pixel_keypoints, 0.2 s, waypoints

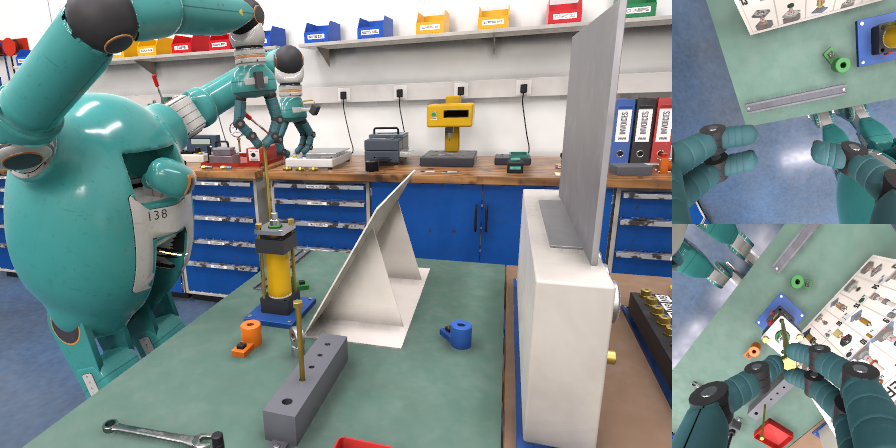R -152 -170 970, 9 96 27, 90 -20 40, 0, tips 0 -9 145, 12 10 146, -12 7 146. L -108 -177 1233, 4 96 26, -56 24 -79, 41, tips 0 30 129, 12 -28 130, -12 -28 130. Base. Camera 457, -4 -96 -26

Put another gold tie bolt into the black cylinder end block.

R417287501t500509496i500494498m500493497 L455326500449400498466395503t500500500i500500500m500500500 B500500500
